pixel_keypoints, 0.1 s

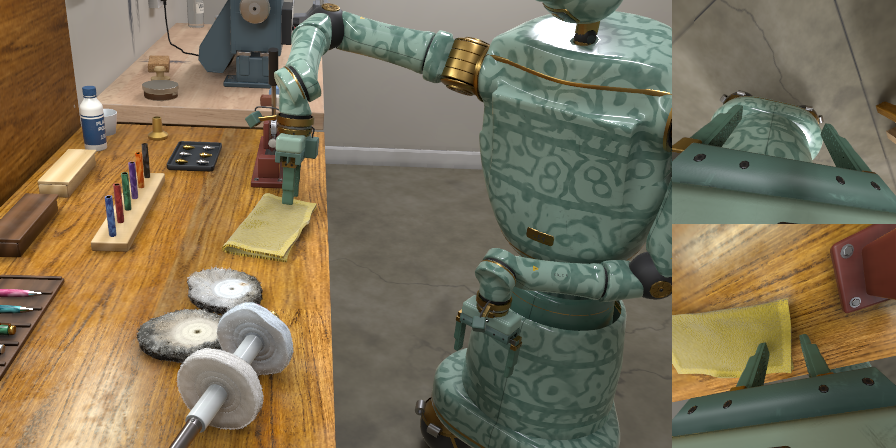R -87 -58 1258, -9 94 34, 12 -32 94, 44. L 307 278 1370, -5 89 45, -73 -34 60, 110. Camera 1343, 5 -89 -45

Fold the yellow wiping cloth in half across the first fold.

R457371506450469505457456504 L654625500
